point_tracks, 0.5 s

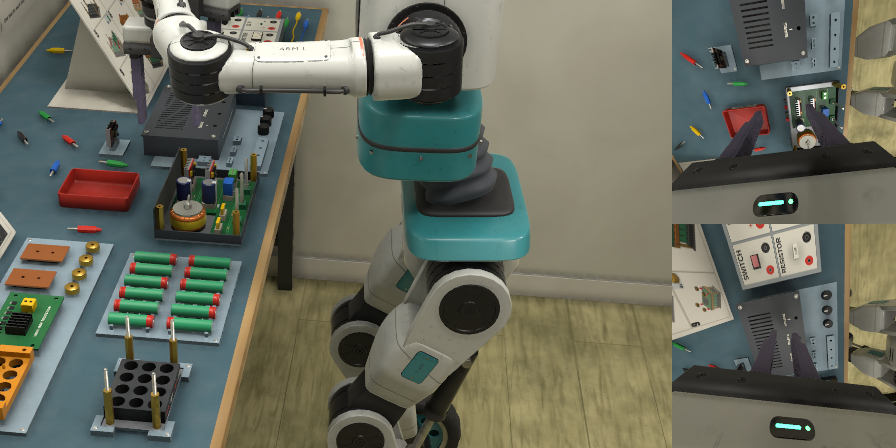R -244 -284 2083, -4 85 52, 91 24 -33, 27. L -279 -181 1880, -3 85 52, 100 6 -4, 80. Base. Camera 984, 4 -85 -53
0: (202.1, 9.1, 2.020)
1: (192.9, 68.0, 2.091)
2: (214.8, 72.9, 2.076)
10: (165.1, 48.6, 1.817)
11: (198.2, 117.0, 1.878)
12: (139.1, 113.7, 1.881)
base: (0.000, 0.000, 0.000)

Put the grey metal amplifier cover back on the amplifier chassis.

0: (199.0, 7.1, 2.116)
1: (188.9, 65.0, 2.180)
2: (212.7, 66.5, 2.178)
10: (172.1, 59.9, 1.905)
11: (203.1, 124.8, 1.967)
12: (146.6, 121.2, 1.971)
